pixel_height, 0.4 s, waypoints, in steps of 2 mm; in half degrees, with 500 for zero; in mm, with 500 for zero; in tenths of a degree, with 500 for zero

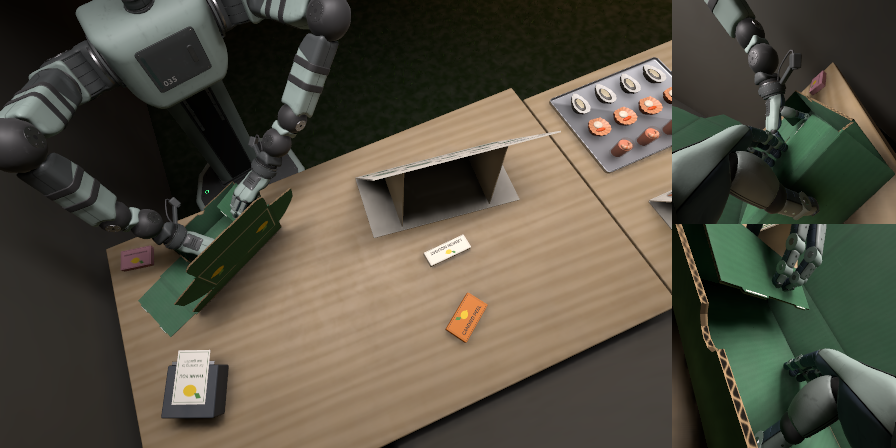R -390 939 290, 4 100 0, 96 -4 -29, 81, tips 13 -11 102, 18 89 104, 4 89 105, -10 91 102. L -294 878 396, -20 95 -24, 62 31 73, 62, tips 12 -3 106, 17 -77 106, 3 -79 105, -11 -75 103. Base. Camera 1732, -6 93 36, 100 6 0

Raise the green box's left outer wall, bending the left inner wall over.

R216251393500500498492t501506501i500499500m500499500r500501500 L247206423510501492495t500497500i500502501m500503500r500500500 B500500500
